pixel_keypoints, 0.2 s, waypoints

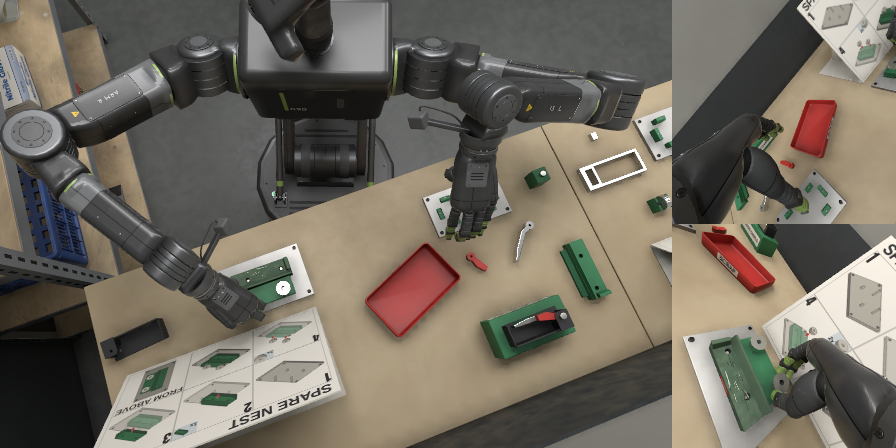R -182 159 942, 0 23 97, 81 58 -13, 21, tips 15 28 124, 23 65 126, 6 64 125, -10 43 56, -22 42 51. L 211 -37 837, 0 23 97, -1 -97 23, 96, tips 15 12 123, 21 -106 124, 4 -106 125, -13 -107 122, -28 -104 102. Base. Camera 1009, 0 -23 -97

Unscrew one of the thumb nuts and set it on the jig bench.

R399605501406610498417614503t501515496i499491498m500493497r500500500l501499500 L631438501 B500500500
